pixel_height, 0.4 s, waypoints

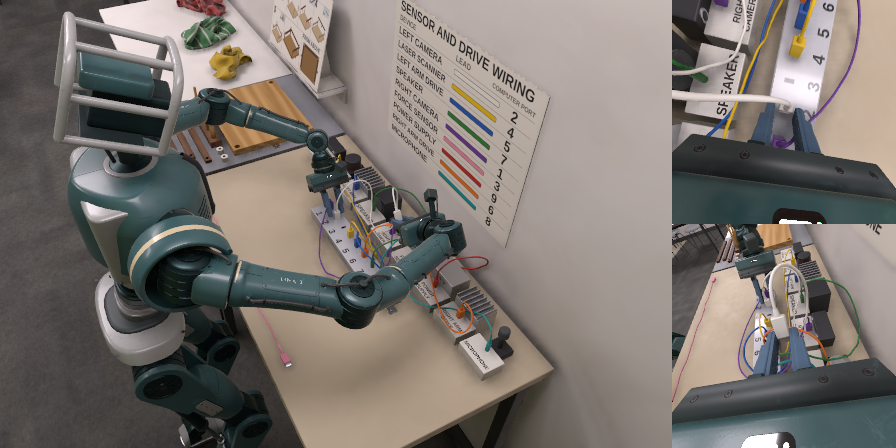R 159 981 1019, -41 50 76, 88 1 47, 16. L -5 1112 1202, 24 85 -47, -89 0 -45, 25. Base. Camera 1167, 0 70 72, 100 0 0

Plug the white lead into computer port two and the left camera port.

R385216186500500500484 L332193116494478503500
